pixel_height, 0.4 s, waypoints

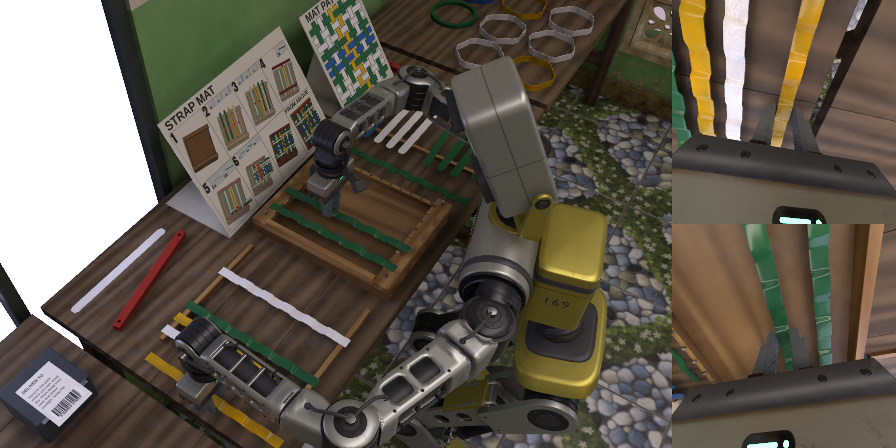R -9 1144 1035, 0 100 0, -55 0 -83, 19. L -221 1192 598, 0 100 0, -56 0 -83, 24. Base. Camera 1206, 0 76 65, 100 0 0

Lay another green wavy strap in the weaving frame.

R330208058500500500495 L215399014 B500500500
